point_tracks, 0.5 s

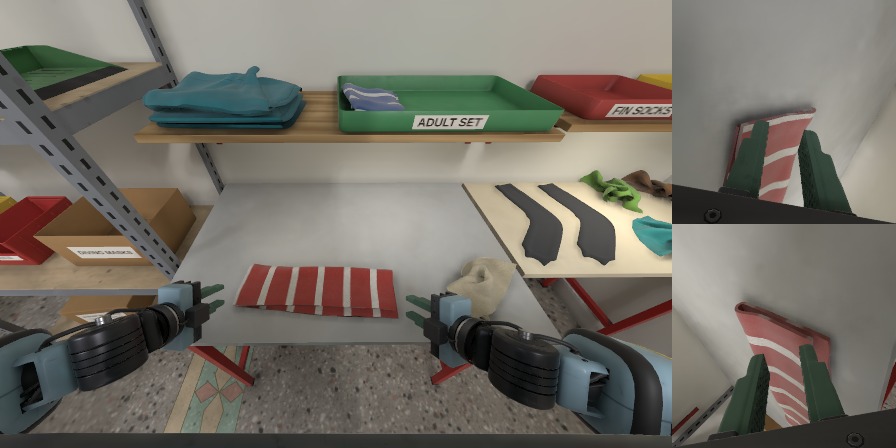R 168 183 490, -38 -2 93, 1 100 3, 25. L -270 163 509, 17 -3 98, 0 -100 -3, 25. Base. Head 0 46. Camera 1298, 0 -70 -72
0: (461.1, 332.5, 0.379)
1: (411.9, 296.1, 0.490)
2: (411.8, 316.6, 0.491)
10: (168.5, 318.8, 0.391)
11: (216.0, 285.0, 0.508)
12: (216.4, 304.6, 0.510)
base: (0.000, 0.000, 0.000)
head: (0.002, 0.799)

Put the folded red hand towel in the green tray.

0: (459.1, 331.3, 0.376)
1: (411.0, 293.4, 0.487)
2: (410.2, 316.4, 0.488)
10: (168.4, 314.6, 0.389)
11: (217.2, 281.8, 0.507)
12: (216.6, 303.8, 0.507)
head: (0.002, 0.800)
